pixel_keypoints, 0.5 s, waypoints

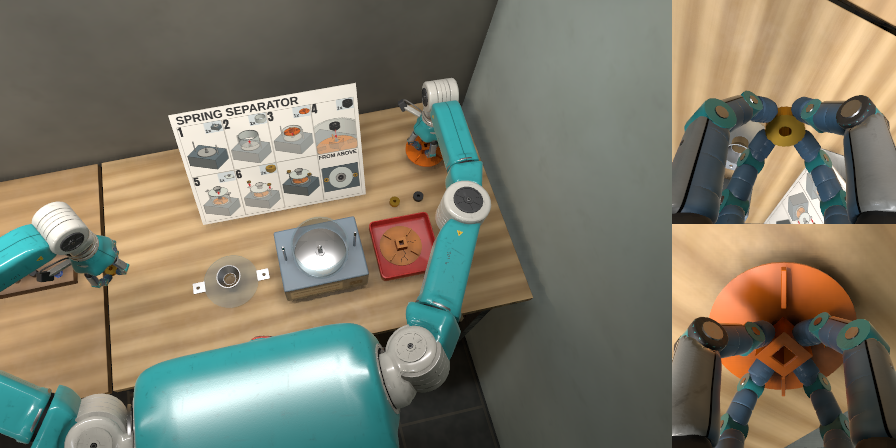R 234 -202 1397, 1 40 92, 99 -14 5, 21, tips 0 -17 121, 17 0 121, 0 17 121, -17 0 121. L -463 93 1105, 1 40 92, -99 -15 7, 20, tips 0 16 122, 15 0 122, 0 -17 122, -18 0 122. Base. Camera 1246, -1 -40 -92

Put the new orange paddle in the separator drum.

R597334451584377454593374455t500512494i482500490m500482489r519500489 L250535500269565499281567500t500484491i480500488m502522487r521500489 B500500500
